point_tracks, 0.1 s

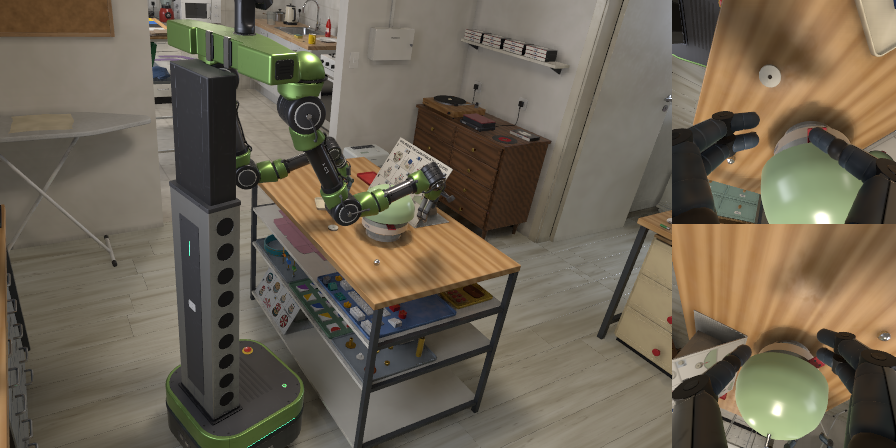R 357 -49 2089, -9 71 70, -57 54 -62, 72, tips 0 -45 146, 12 44 147, -12 44 147. L 28 -112 2253, 5 93 38, 56 -34 76, 48, tips 0 33 130, 12 -32 131, -12 -32 131. Base. Camera 1093, 9 -88 -47
0: (433.9, 187.1, 2.005)
1: (432.5, 204.3, 2.118)
2: (421.4, 216.8, 2.061)
3: (0.000, -0.045, 0.146)
4: (0.012, 0.044, 0.147)
5: (-0.012, 0.044, 0.147)
10: (340.4, 168.6, 2.208)
11: (346.1, 193.8, 2.278)
12: (337.1, 198.7, 2.227)
13: (0.000, 0.033, 0.130)
14: (0.012, -0.032, 0.131)
15: (-0.012, -0.032, 0.131)
base: (0.000, 0.000, 0.000)

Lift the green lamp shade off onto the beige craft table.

0: (438.4, 185.5, 2.046)
1: (431.4, 203.1, 2.158)
2: (422.5, 214.1, 2.092)
3: (0.000, -0.046, 0.146)
10: (345.0, 157.4, 2.224)
11: (354.6, 183.0, 2.283)
12: (345.8, 187.7, 2.232)
14: (0.012, -0.031, 0.131)
